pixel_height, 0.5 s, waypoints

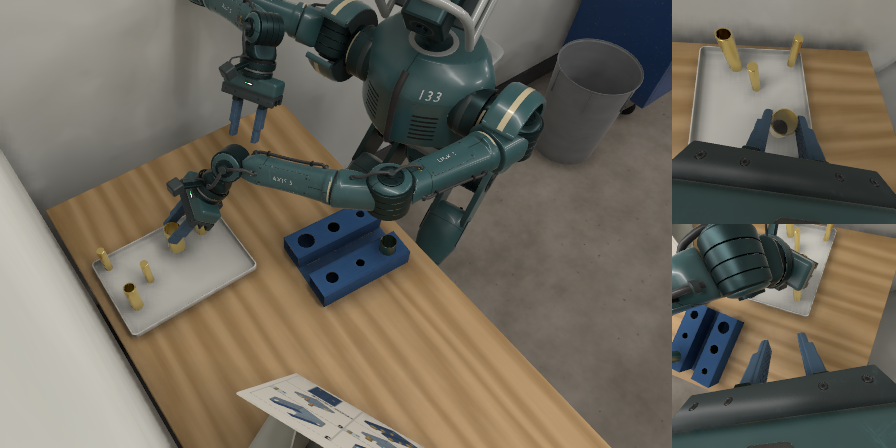R -147 898 852, -21 86 -46, -92 -1 40, 38. L -290 1027 698, -62 75 -24, -36 0 93, 33. Base. Camera 1099, 3 82 58, 100 -4 0

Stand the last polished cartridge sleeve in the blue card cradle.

R210144183497505502500 L185223107500497501492 B500500501
